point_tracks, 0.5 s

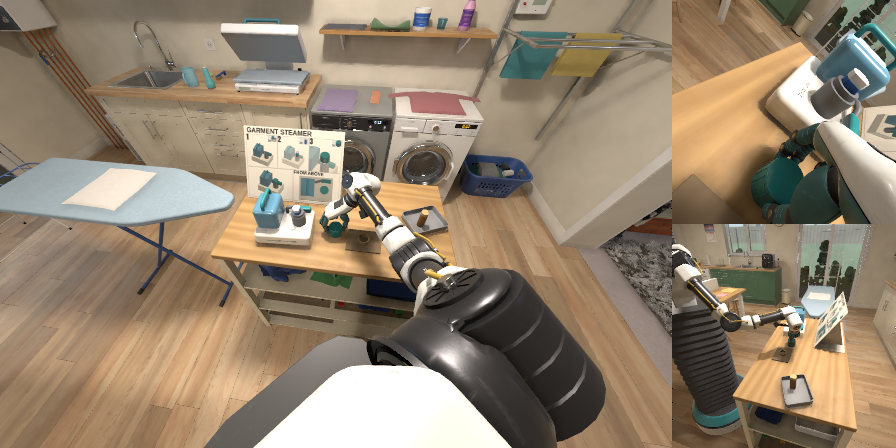R -3 17 866, 0 65 76, -100 3 -3, 43, tips 15 16 124, 25 74 125, 5 75 125, -10 40 61, -21 39 55. Base. Head -38 49. Camera 696, 0 -65 -76
0: (334.2, 205.3, 0.775)
1: (342.4, 227.1, 0.867)
2: (326.1, 227.7, 0.865)
3: (0.015, 0.016, 0.124)
4: (0.025, 0.074, 0.125)
5: (0.005, 0.075, 0.125)
6: (-0.010, 0.040, 0.061)
7: (-0.021, 0.039, 0.055)
base: (0.000, 0.000, 0.000)
head: (-0.660, 0.857)

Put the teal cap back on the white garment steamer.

0: (333.8, 199.5, 0.755)
1: (340.5, 222.4, 0.847)
2: (327.9, 223.2, 0.845)
3: (0.018, 0.058, 0.111)
4: (0.022, 0.053, 0.120)
5: (0.005, 0.054, 0.118)
6: (-0.010, 0.041, 0.057)
7: (-0.021, 0.041, 0.052)
